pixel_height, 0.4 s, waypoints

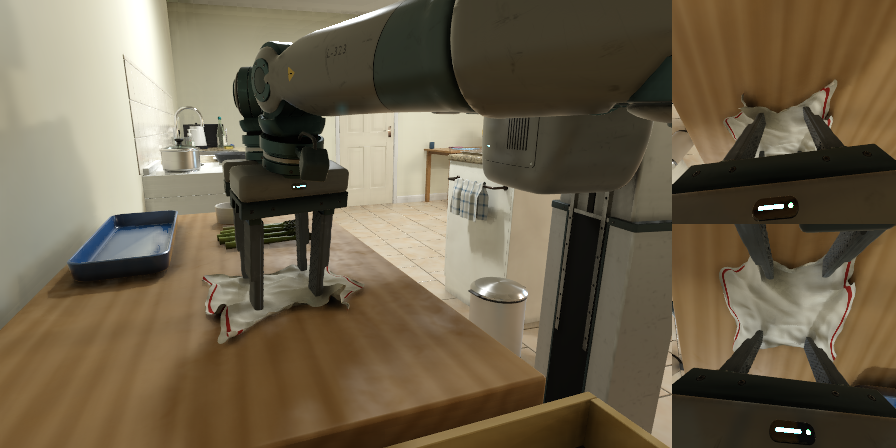R -101 214 592, 0 100 0, -95 0 -32, 77. L -67 208 481, -10 98 18, -88 0 -48, 71. Base. Camera 235, 0 24 97, 100 2 0

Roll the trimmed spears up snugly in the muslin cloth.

R274270012500497500500 L287292021500499500500 B500500500
